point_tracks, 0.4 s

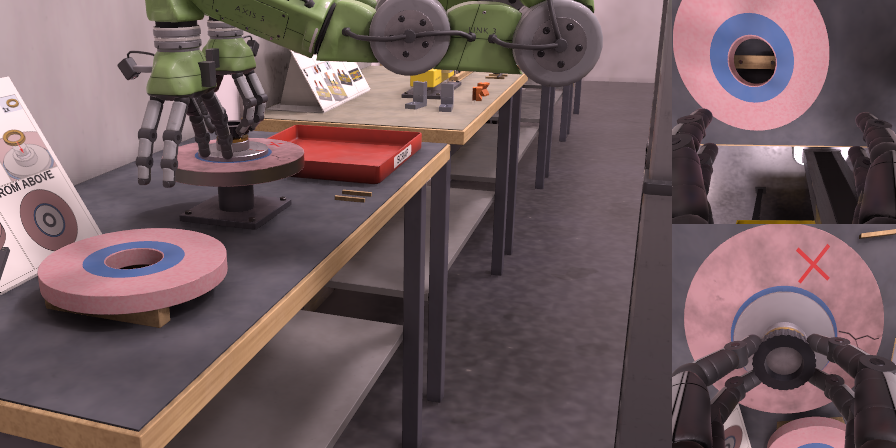R -183 -175 1365, 2 94 33, 90 12 -42, 40, tips 19 -28 146, 18 28 146, -18 29 146, -18 -29 146. L -199 -83 1047, 2 94 33, 37 -31 88, 126, tips 18 74 147, 18 -74 147, -18 -74 147, -18 74 147. Base. Camera 439, -2 -95 -33
0: (226.1, 53.5, 1.325)
1: (216.4, 121.9, 1.377)
2: (245.3, 124.4, 1.352)
3: (0.019, -0.028, 0.146)
4: (0.018, 0.028, 0.146)
5: (-0.018, 0.029, 0.146)
6: (-0.018, -0.029, 0.146)
10: (179.4, 70.9, 1.008)
11: (214.4, 148.6, 1.111)
12: (155.9, 174.9, 0.983)
13: (0.018, 0.074, 0.147)
14: (0.018, -0.074, 0.147)
15: (-0.018, -0.074, 0.147)
16: (-0.018, 0.074, 0.147)
base: (0.000, 0.000, 0.000)

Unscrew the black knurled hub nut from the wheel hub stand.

0: (226.1, 52.1, 1.323)
1: (218.0, 122.8, 1.357)
2: (243.4, 120.8, 1.368)
3: (0.018, -0.009, 0.140)
4: (0.018, 0.002, 0.137)
5: (-0.018, 0.001, 0.137)
6: (-0.018, -0.002, 0.137)
10: (179.4, 70.9, 1.007)
11: (214.4, 148.6, 1.110)
12: (155.9, 175.1, 0.983)
